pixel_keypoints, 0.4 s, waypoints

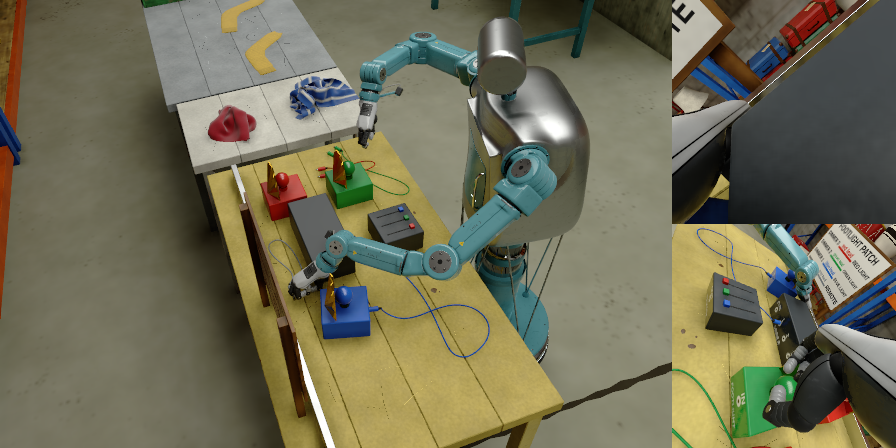R 104 -260 1893, 5 70 71, -36 68 -64, 11, tips 18 28 106, 17 65 108, 6 44 74. L -83 207 1720, 3 67 74, 92 -31 24, 7, tips 17 -31 106, 18 -63 108, 6 -43 75. Base. Camera 2159, -6 -70 -71

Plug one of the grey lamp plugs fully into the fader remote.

R530333500531376498529382502t499500501i500500500m500500500 L468568501474602500469606501t500495500i500505500m500500500 B500500500
